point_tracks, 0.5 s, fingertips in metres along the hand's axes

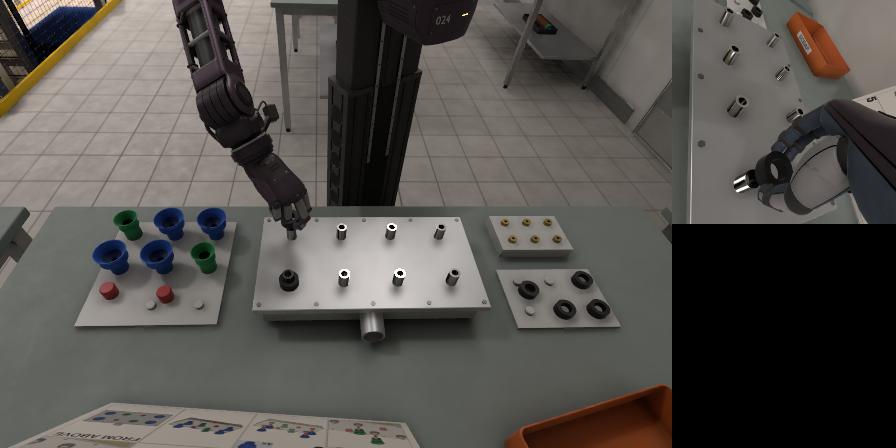R -78 -14 633, -2 67 74, 78 47 -40, 28, tips 12 18 105, 19 58 106, 6 60 105, -8 34 55, -18 32 49. Base. Camera 583, 3 -67 -74
0: (283.3, 157.7, 0.544)
1: (278.6, 208.0, 0.643)
2: (299.6, 221.2, 0.623)
3 thumb: (0.012, 0.018, 0.105)
4 index: (0.019, 0.058, 0.106)
5 middle: (0.006, 0.060, 0.105)
6 ring: (-0.008, 0.034, 0.055)
7 little: (-0.018, 0.032, 0.049)
base: (0.000, 0.000, 0.000)

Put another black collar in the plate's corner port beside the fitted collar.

0: (285.8, 170.6, 0.569)
1: (280.9, 217.7, 0.667)
2: (300.7, 230.3, 0.648)
3 thumb: (0.012, 0.019, 0.105)
4 index: (0.020, 0.057, 0.105)
5 middle: (0.006, 0.059, 0.105)
